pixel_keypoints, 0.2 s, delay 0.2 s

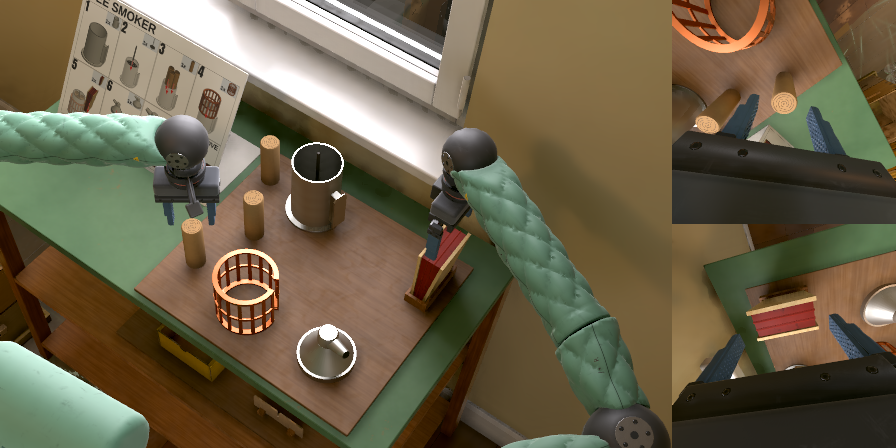R 202 12 1657, -6 59 81, -58 64 -51, 109. L -263 -12 1694, -5 59 81, -100 0 -7, 62. Camera 2320, 5 -59 -81

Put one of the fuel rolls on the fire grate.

R622447500 L349431506334493506376492506
